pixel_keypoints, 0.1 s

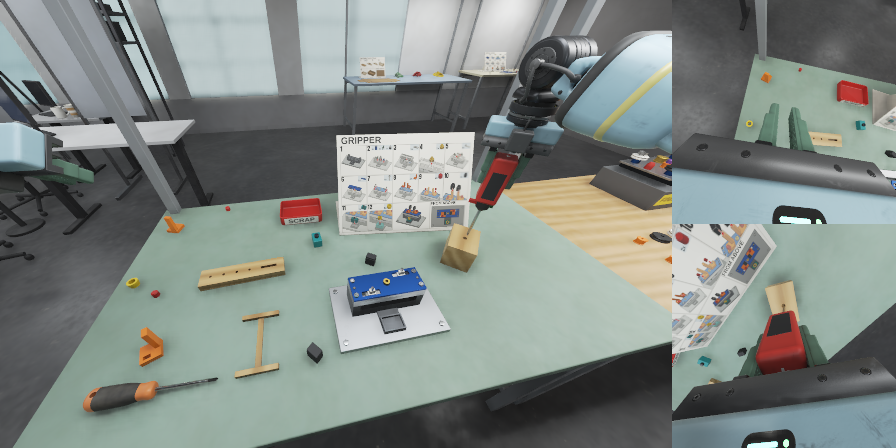R 351 -98 492, 0 76 65, 86 33 -39, 42. L -422 -77 362, -11 8 99, 99 -9 12, 16. Base. Head 0 40. Camera 490, 0 -76 -64

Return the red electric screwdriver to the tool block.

R687346499644428495671437503 L133380500 B500500500 E501500
